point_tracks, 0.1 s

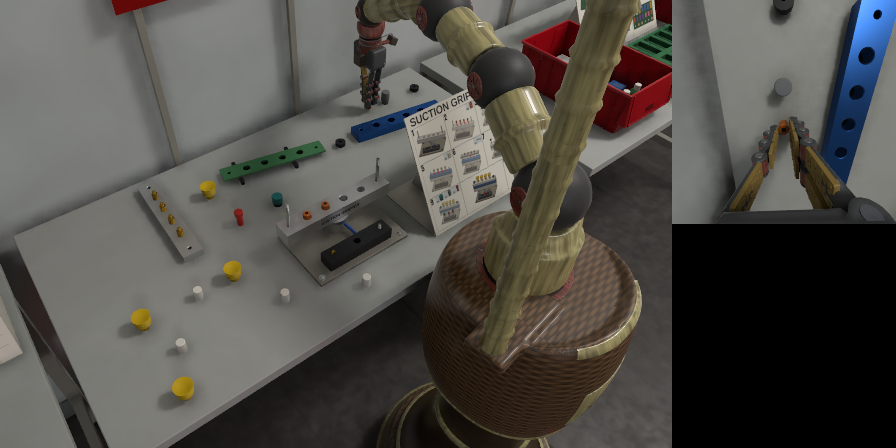R 97 -383 1705, 1 69 73, 59 58 -56, 17. Base. Camera 1018, -1 -69 -72
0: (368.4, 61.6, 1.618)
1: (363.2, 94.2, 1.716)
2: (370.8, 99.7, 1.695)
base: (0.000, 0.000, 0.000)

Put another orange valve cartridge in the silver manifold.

0: (367.6, 56.9, 1.585)
1: (363.0, 90.9, 1.680)
2: (369.4, 95.6, 1.664)
